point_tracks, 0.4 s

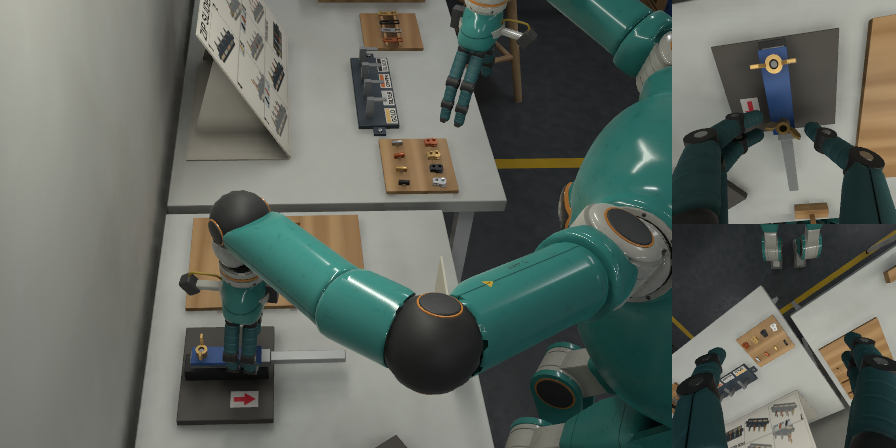R 209 -208 1277, -3 72 69, -47 60 -65, 126, tips 0 -75 146, 12 74 147, -12 74 147. L -118 165 1120, -3 72 69, 13 -68 72, 45, tips 0 32 145, 12 -31 146, -12 -30 147. Camera 971, 3 -72 -69
0: (481.3, 21.0, 1.193)
1: (485.6, 67.1, 1.324)
2: (451.8, 113.8, 1.229)
3: (0.000, -0.075, 0.146)
4: (0.012, 0.074, 0.147)
5: (-0.012, 0.074, 0.147)
10: (244.2, 285.1, 1.037)
11: (253.4, 325.3, 1.143)
12: (243.5, 362.9, 1.097)
13: (0.000, 0.032, 0.145)
14: (0.012, -0.031, 0.146)
15: (-0.012, -0.030, 0.147)

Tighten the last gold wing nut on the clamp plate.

10: (244.8, 284.9, 1.036)
11: (233.8, 329.6, 1.136)
12: (263.9, 358.1, 1.103)
